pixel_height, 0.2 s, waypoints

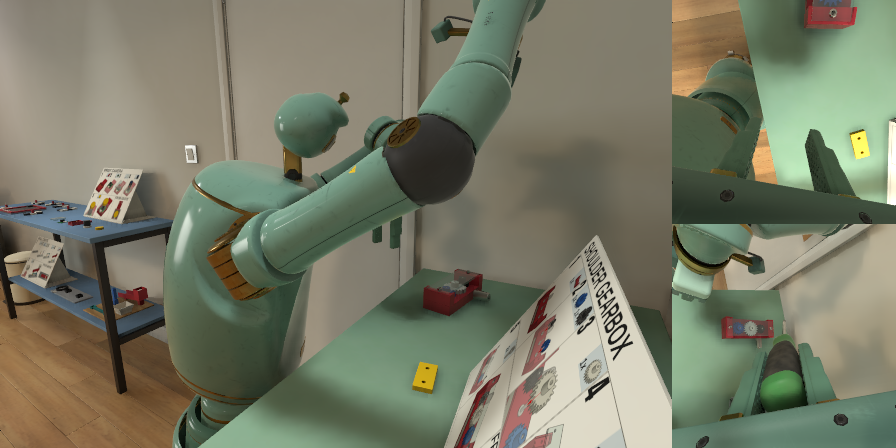R 245 -37 693, 6 70 71, 39 -67 63, 30. L 102 210 768, 0 100 0, 57 0 -82, 45. Base. Camera 399, 0 22 98, 100 2 0

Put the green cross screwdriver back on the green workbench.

R472114437500500500491 L385238189 B497502432
